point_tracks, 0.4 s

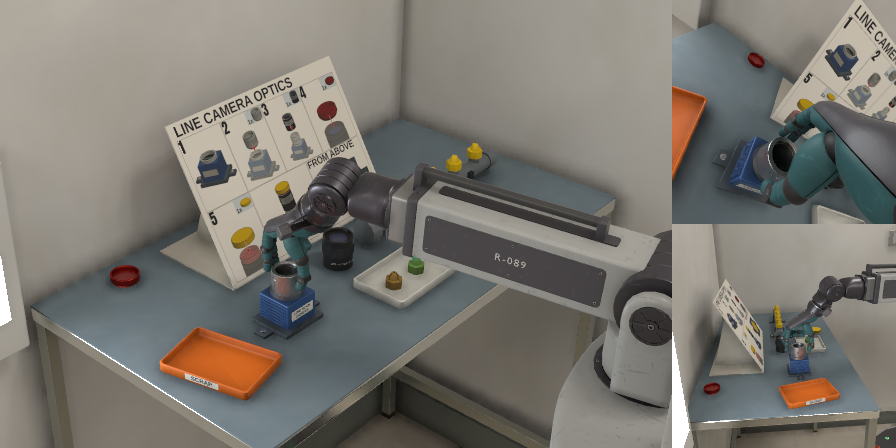R -81 79 1810, -1 86 51, -62 -40 67, 62, tips 15 9 122, 24 86 123, 7 87 123, -8 31 78, -18 32 71. Camera 1079, 1 -86 -51
0: (283.5, 207.1, 1.750)
1: (300.1, 282.7, 1.783)
2: (270.0, 260.9, 1.838)
3: (0.015, 0.009, 0.122)
4: (0.024, 0.086, 0.123)
5: (0.007, 0.087, 0.123)
6: (-0.008, 0.031, 0.078)
7: (-0.018, 0.032, 0.071)

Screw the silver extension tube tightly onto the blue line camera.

0: (282.9, 206.8, 1.750)
1: (305.0, 279.3, 1.791)
2: (263.9, 263.7, 1.830)
